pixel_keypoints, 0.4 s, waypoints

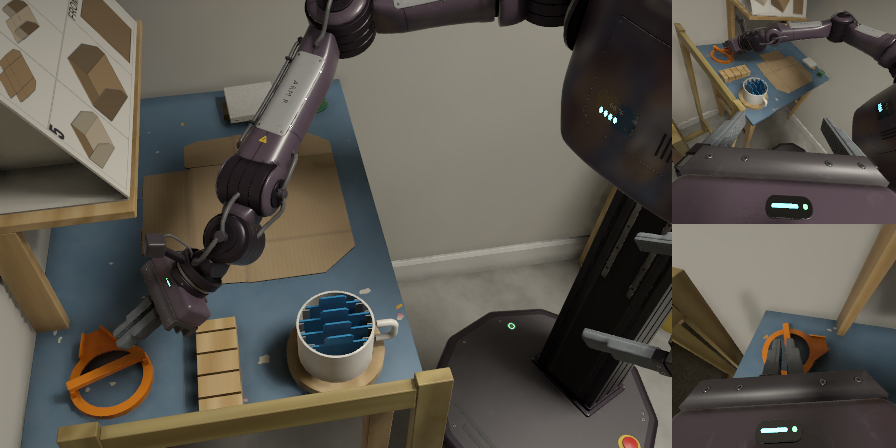R -290 155 923, -75 65 15, -46 -67 58, 7. L 285 66 660, -59 -11 80, 57 -76 31, 110. Camera 903, 1 -66 -76

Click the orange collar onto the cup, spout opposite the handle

R337594512280690509274665511 L889638500813522500756677500
